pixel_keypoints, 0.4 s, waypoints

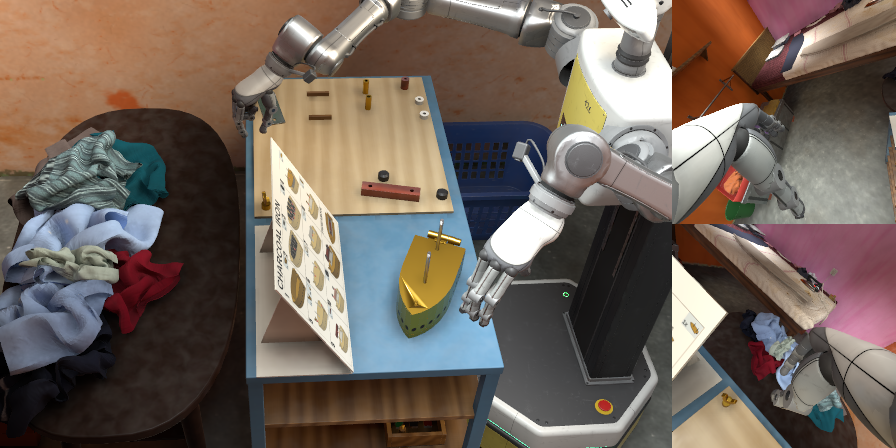R -183 -209 1955, -5 75 66, -93 21 -30, 14, tips 15 30 134, 17 72 136, 7 47 80, -11 43 71. L 238 93 1302, -3 71 71, 72 -48 51, 104, tips 9 10 133, 25 -112 135, 7 -113 135, -11 -113 131. Base. Camera 1446, 3 -71 -71

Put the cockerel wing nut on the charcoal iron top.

R427313485434379485421382486t500500500i499499500m500500500r500500500 L672507500 B501500501
